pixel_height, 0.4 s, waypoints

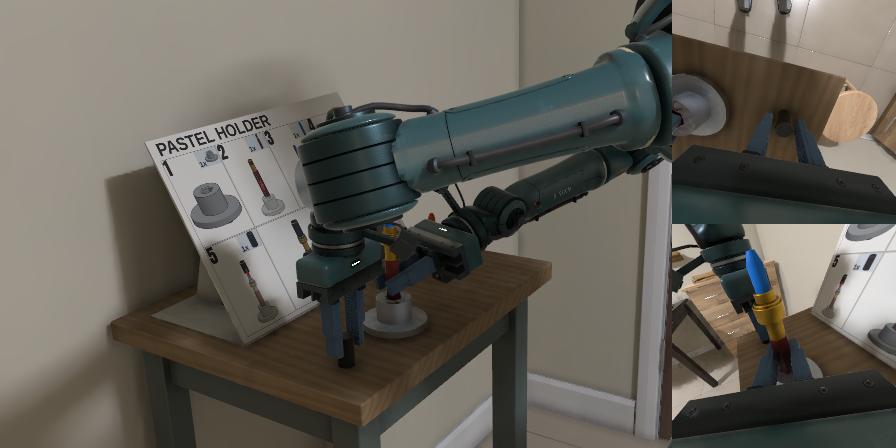R 45 418 1036, -80 26 -53, -55 0 83, 17. L -17 451 932, 0 100 0, -61 0 -79, 32. Base. Camera 484, -2 31 95, 100 6 0

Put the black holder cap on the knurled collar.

R388281066500500500494 L344342031500500500500 B500500500
